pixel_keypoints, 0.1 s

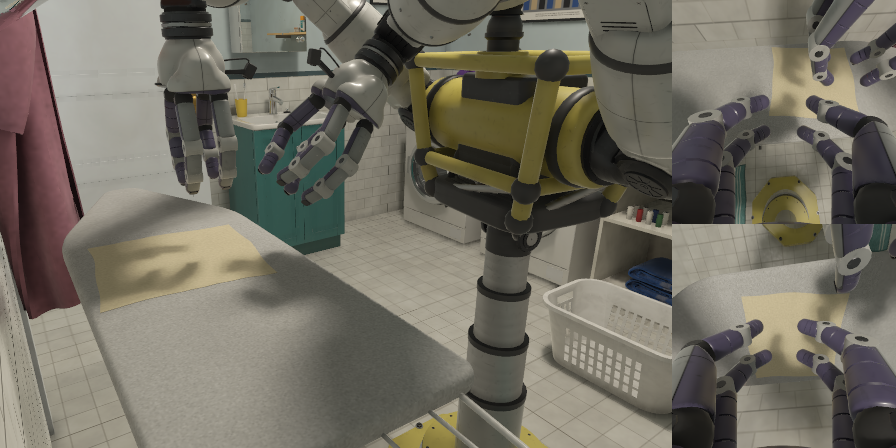R -244 -91 950, 2 94 34, 46 29 -84, 55, tips 29 -46 234, 29 35 235, -29 35 235, -29 -35 235. L -78 -80 897, -60 80 -7, -47 -28 84, 59, tips 29 48 235, 29 -37 235, -29 -37 235, -29 37 235. Camera 1253, -1 -94 -33

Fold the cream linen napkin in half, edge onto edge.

R347339486350433480358445492t500512500i500495500m500495500r500505500 L489363516438432503451443520t500487500i500506500m500506500r500494500
